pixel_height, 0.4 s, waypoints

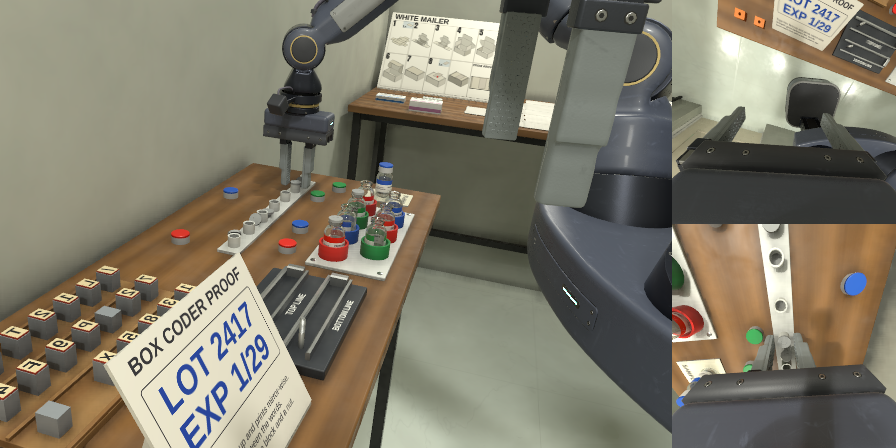R -42 324 969, 0 100 0, -96 0 28, 27. L 108 70 301, 0 100 0, 4 0 100, 110. Camera 353, 3 38 92, 100 -9 0

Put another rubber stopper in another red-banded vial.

R295178029500500500494 L526142282500500500500
